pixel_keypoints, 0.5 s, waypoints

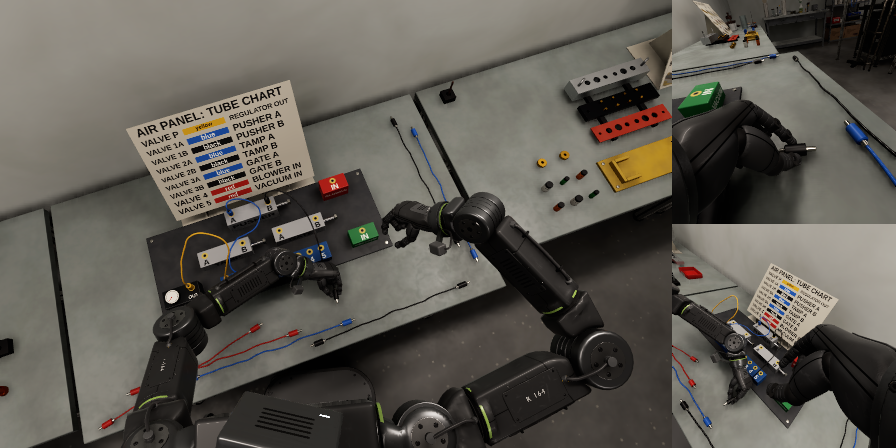R 115 26 886, -32 57 75, -65 -71 26, 14, tips 12 21 105, 13 58 105, 5 37 62, -8 34 56, -18 33 50. L -3 189 1218, 28 74 61, -89 44 -12, 3, tips 15 -27 105, 20 -48 107, 6 -37 53, -9 -36 47, -18 -35 43. Base. Camera 1220, -1 -35 -94

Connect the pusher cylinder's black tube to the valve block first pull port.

R582464501560525501550510500t500500500i499501500m500500500r500500500l500500499 L485553489495598490501595489t498490498i495510497m500500500r500500500l500500500 B500500500
